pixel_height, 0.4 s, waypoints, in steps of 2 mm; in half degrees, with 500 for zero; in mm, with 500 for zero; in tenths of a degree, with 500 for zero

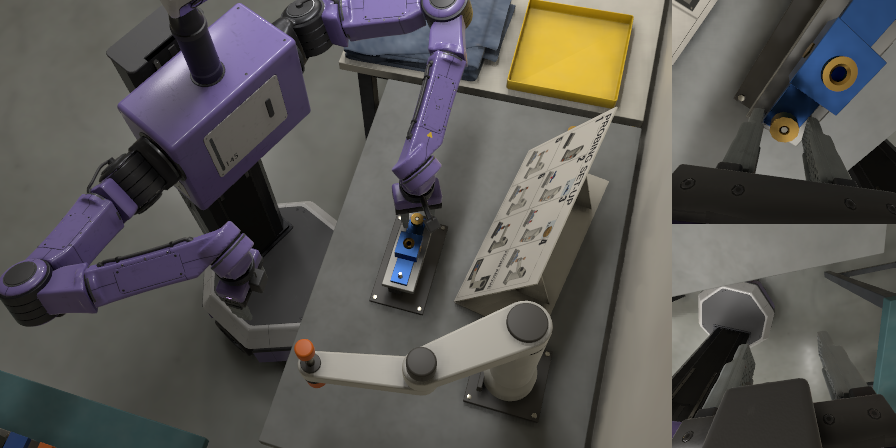R -298 1311 531, 0 100 0, -32 0 -95, 68. L 24 1445 749, 0 100 0, -99 0 -12, 41. Base. Camera 2361, -9 89 46, 99 10 0

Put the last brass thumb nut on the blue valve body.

R250295525 L416214465500499500499 B500500500
